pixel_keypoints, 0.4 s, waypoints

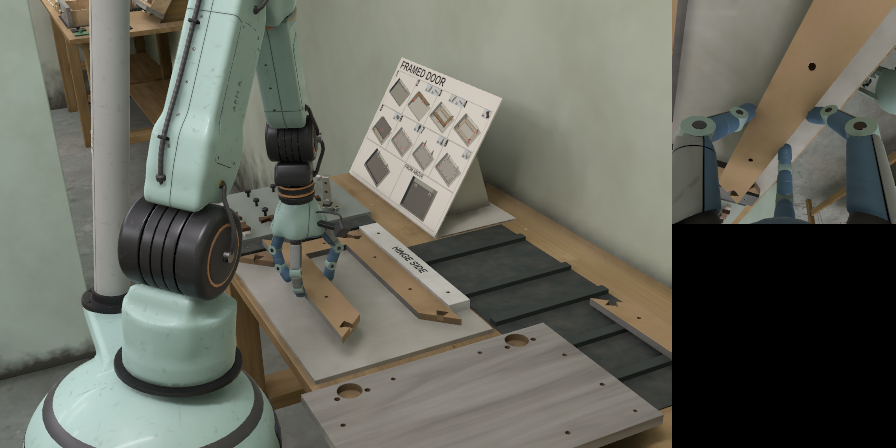R -54 93 1396, 6 91 41, -92 21 -33, 59, tips 0 -43 147, 31 18 145, -28 18 146. Base. Camera 699, -5 -91 -41

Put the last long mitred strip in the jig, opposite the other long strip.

R437500499461589497425603500t500516497i500491498m501489498 B500500500
